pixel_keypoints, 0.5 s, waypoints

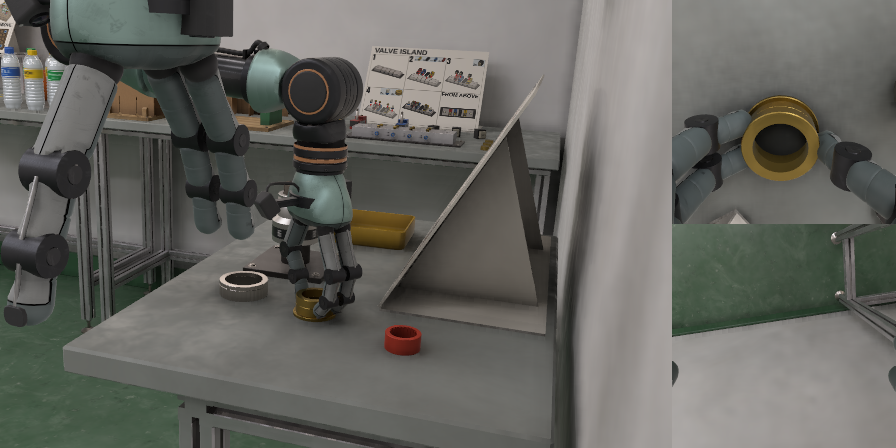R -95 9 355, -4 96 26, 39 -23 89, 126, tips 0 -75 146, 12 74 147, -12 74 147. L -25 82 821, -5 96 26, -60 -24 76, 35, tips 0 26 145, 12 -27 146, -12 -27 146. Base. Camera 1170, 4 -96 -27

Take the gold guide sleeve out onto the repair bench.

R304153500 L482456500460591509497623491t500514500i500488500m500487500 B500500500
